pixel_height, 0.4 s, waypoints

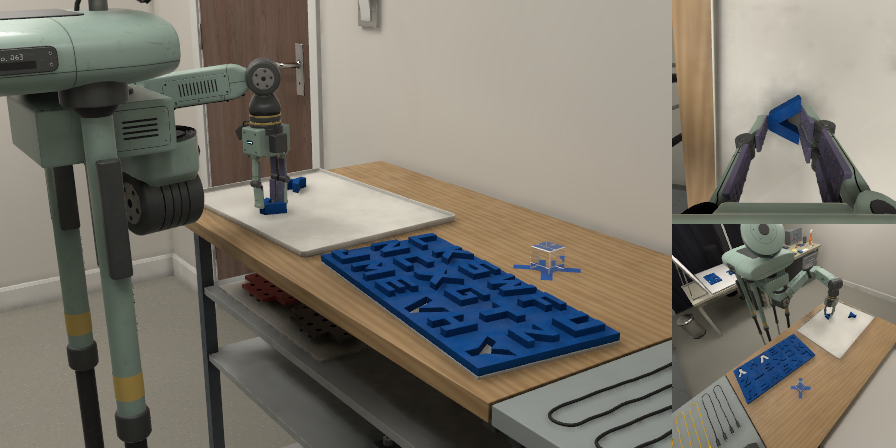R -148 479 1715, 0 100 0, 71 0 71, 39. Base. Camera 517, -1 30 95, 100 2 0

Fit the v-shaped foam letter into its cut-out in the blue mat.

R268182068500503500499
